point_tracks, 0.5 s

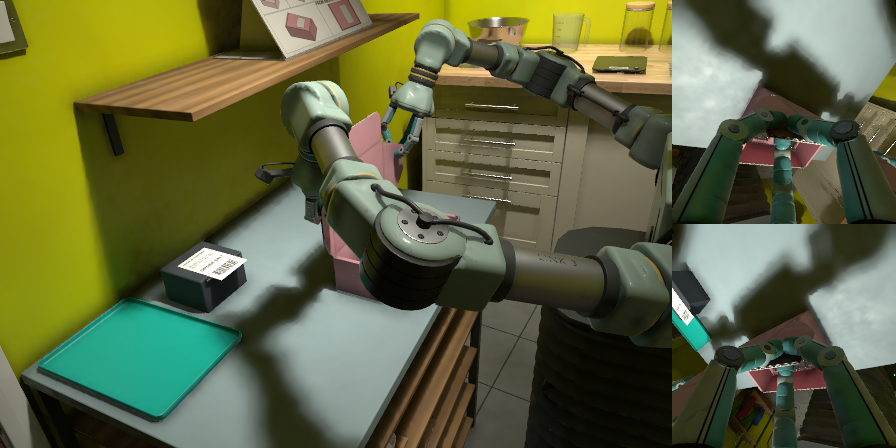R 131 -160 1157, -32 91 27, 95 32 4, 1, tips 0 -8 145, 8 1 146, -7 6 146. L -20 -22 928, 4 57 82, -60 -64 48, 3, tips 0 12 144, 10 0 145, -4 -5 146. Base. Camera 1413, -8 -88 -48
0: (414.5, 96.6, 1.125)
1: (390.1, 148.3, 1.157)
2: (399.1, 151.5, 1.158)
3: (0.000, -0.008, 0.145)
4: (0.008, 0.001, 0.146)
5: (-0.007, 0.006, 0.146)
10: (319.0, 165.3, 0.830)
11: (319.7, 206.4, 0.934)
12: (327.4, 214.7, 0.922)
13: (0.000, 0.012, 0.144)
14: (0.010, 0.000, 0.145)
15: (-0.004, -0.005, 0.146)
base: (0.000, 0.000, 0.000)

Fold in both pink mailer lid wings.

0: (416.4, 98.2, 1.099)
1: (392.9, 150.5, 1.144)
2: (401.4, 153.8, 1.139)
3: (0.000, -0.003, 0.142)
4: (-0.007, -0.003, 0.138)
5: (0.002, -0.003, 0.140)
10: (334.9, 159.0, 0.839)
11: (329.2, 205.9, 0.935)
12: (338.4, 211.0, 0.928)
13: (0.000, 0.009, 0.143)
14: (-0.006, -0.002, 0.138)
15: (0.005, 0.005, 0.139)
